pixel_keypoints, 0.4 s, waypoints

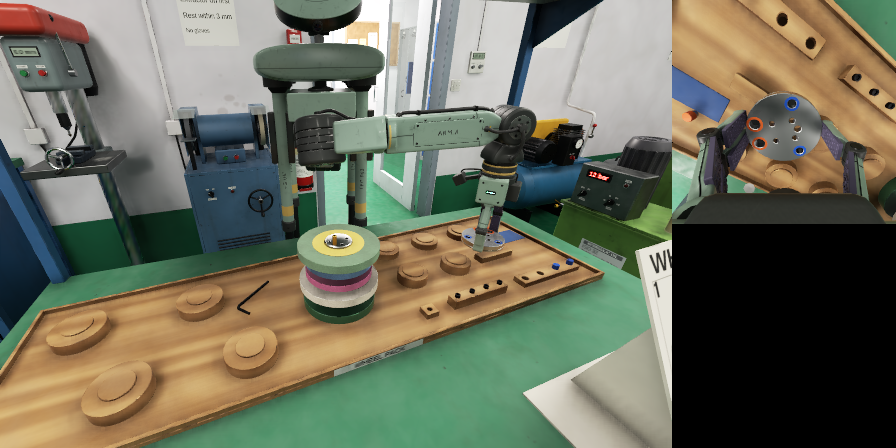R 336 29 692, 2 89 45, -56 39 -73, 89. Base. Camera 418, -1 -89 -45

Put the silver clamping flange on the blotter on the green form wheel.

R603412374603485385587513383
